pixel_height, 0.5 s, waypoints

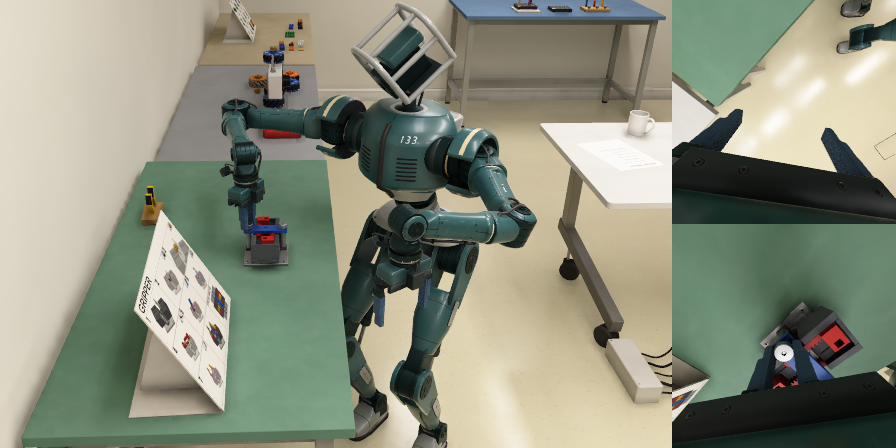R -233 942 1793, 0 100 0, 48 0 88, 25. L 148 872 1274, 0 100 0, 80 0 60, 110. Base. Camera 1046, 1 46 89, 100 -1 0

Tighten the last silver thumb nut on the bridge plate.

R247222104500511500485 L400309174 B500500500
